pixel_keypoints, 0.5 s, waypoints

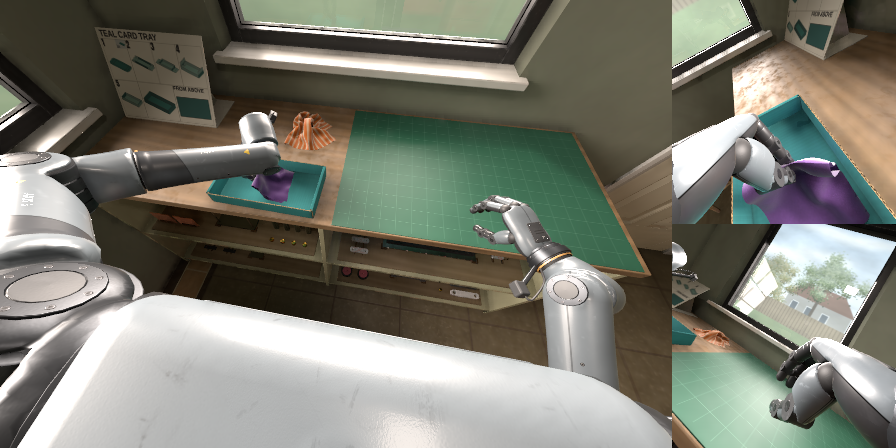R 341 -11 534, -23 -12 97, -8 -99 -14, 27, tips 17 25 123, 25 68 125, 6 68 124, -15 69 121. L -246 -171 728, 18 33 93, 98 7 -21, 0, tips 16 -34 125, 24 -50 125, 6 -50 125, -13 -48 121. Base. Head 10 60. Camera 1418, 0 -50 -87

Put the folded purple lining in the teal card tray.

R695501500641508501641475499t500500500i500500500m500500500r500500500 L390390531418423522410424527t502483495i499510496m500505497r500500500 B500500500 E499500
